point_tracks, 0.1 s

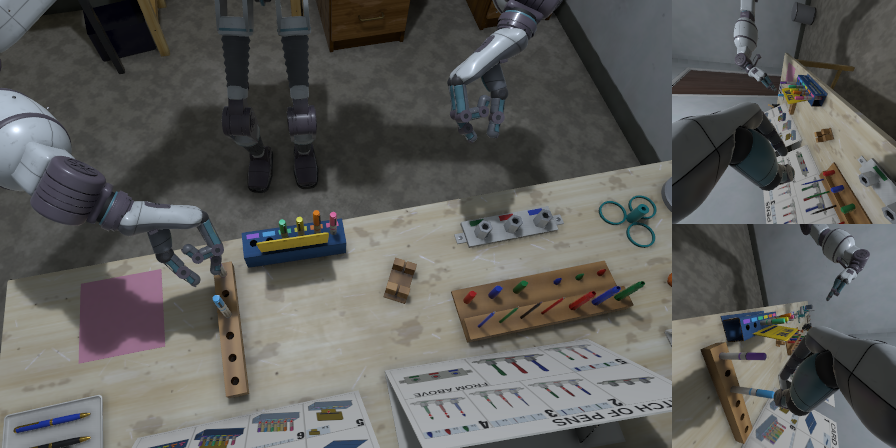R -237 84 862, 34 86 38, 87 -44 22, 8, tips 21 38 153, 23 78 155, 9 55 93. L 266 -171 882, 19 95 25, 97 -22 12, 8, tips 22 -38 154, 23 -78 155, 9 -54 93. Base. Camera 987, 1 -44 -90
0: (170.7, 211.5, 0.817)
1: (195.1, 273.6, 0.859)
2: (209.5, 266.4, 0.865)
3: (0.021, 0.038, 0.153)
4: (0.023, 0.078, 0.155)
5: (0.009, 0.055, 0.093)
10: (473.3, 61.1, 0.852)
11: (487.9, 127.6, 0.883)
12: (473.7, 130.6, 0.880)
13: (0.022, -0.038, 0.154)
14: (0.023, -0.078, 0.155)
15: (0.009, -0.054, 0.093)
base: (0.000, 0.000, 0.000)

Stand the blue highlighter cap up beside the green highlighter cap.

0: (170.9, 213.5, 0.815)
1: (194.9, 275.8, 0.857)
2: (209.2, 268.9, 0.863)
10: (473.5, 60.8, 0.851)
11: (488.0, 127.4, 0.883)
12: (473.9, 130.3, 0.880)
